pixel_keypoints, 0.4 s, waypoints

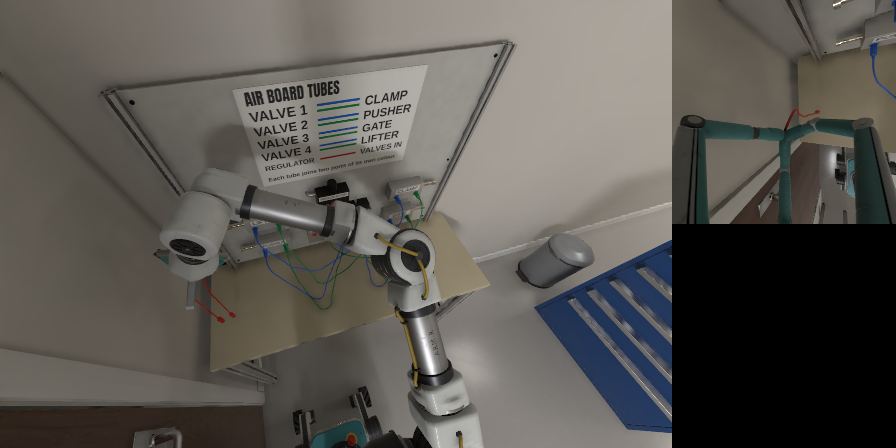R -342 139 584, -47 46 75, 83 52 19, 0, tips 0 -6 168, 5 4 168, -4 4 168. Base. Head -16 53. Camera 864, 0 -59 -80

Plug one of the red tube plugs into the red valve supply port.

R358560500353582500361588500t500507496i493495496m506495496 B500501500 E500500
